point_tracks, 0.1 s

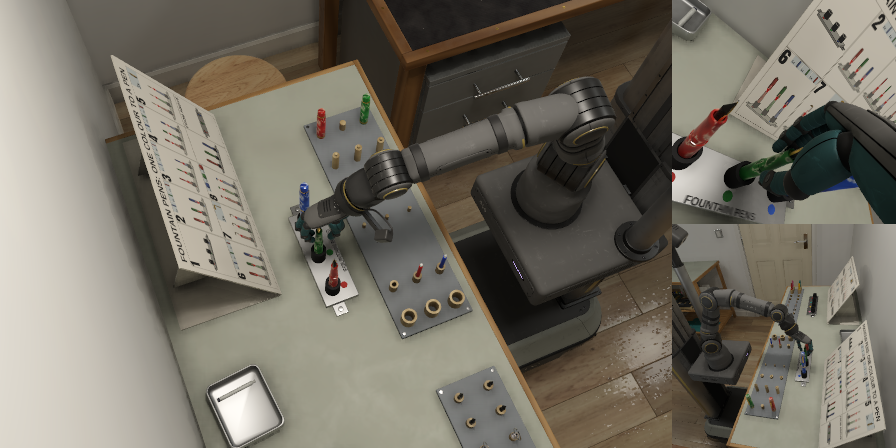R -26 21 1306, -1 42 91, -100 6 -4, 21, tips 13 23 104, 17 57 105, 4 57 106. Base. Camera 2148, 3 -43 -90
0: (319.9, 204.2, 1.197)
1: (332.2, 233.9, 1.307)
2: (308.7, 235.3, 1.305)
3: (0.013, 0.023, 0.104)
4: (0.017, 0.057, 0.105)
5: (0.004, 0.057, 0.106)
base: (0.000, 0.000, 0.000)

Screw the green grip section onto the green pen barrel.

0: (320.5, 202.3, 1.195)
1: (329.5, 227.2, 1.309)
2: (310.2, 239.4, 1.298)
3: (0.013, 0.023, 0.105)
4: (0.017, 0.057, 0.106)
5: (0.003, 0.057, 0.105)
